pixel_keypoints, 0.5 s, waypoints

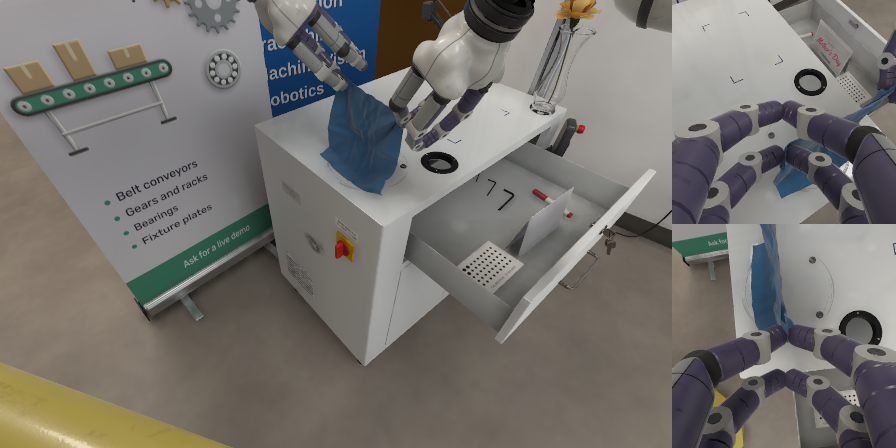R 160 -191 707, -23 39 89, 83 -39 39, 0, tips 29 -7 235, 29 16 235, -29 11 236, -29 -8 236. L 28 -353 809, 70 43 57, 14 70 -70, 0, tips 30 7 235, 29 -12 236, -29 -11 236, -29 14 235. Camera 1402, 0 -70 -71

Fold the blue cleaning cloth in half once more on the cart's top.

R625314593590374579599369581t500516492i500477490m500477489r500524488 L496237579531291574528286573t500484493i500524489m500524489r500477489
